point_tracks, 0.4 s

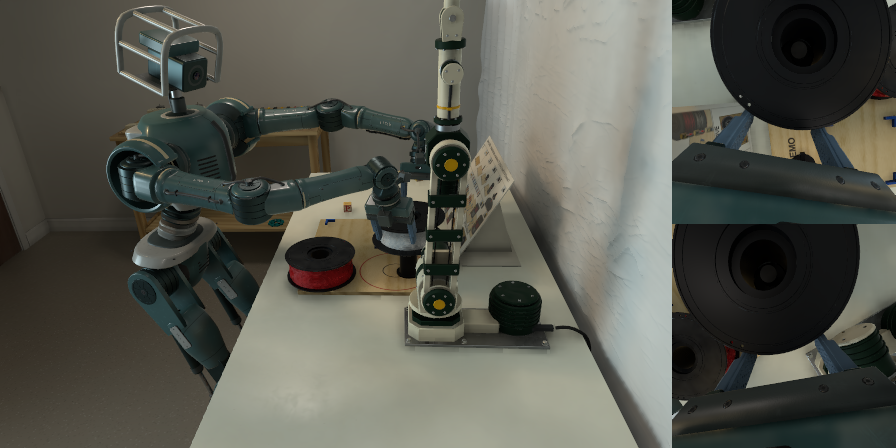R 154 32 1314, 24 72 65, 90 10 -43, 81. L 238 -54 1470, -4 99 13, -90 -9 43, 80. Base. Camera 786, -6 -90 -44
0: (387.0, 200.5, 1.236)
1: (376.7, 233.4, 1.336)
2: (413.9, 237.6, 1.292)
10: (420.3, 162.1, 1.455)
11: (401.3, 202.9, 1.492)
12: (435.0, 205.5, 1.449)
base: (0.000, 0.000, 0.000)

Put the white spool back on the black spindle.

0: (387.4, 202.3, 1.242)
1: (377.4, 234.6, 1.343)
2: (414.1, 238.9, 1.299)
10: (419.6, 165.2, 1.454)
11: (400.5, 205.9, 1.490)
12: (433.8, 208.7, 1.446)
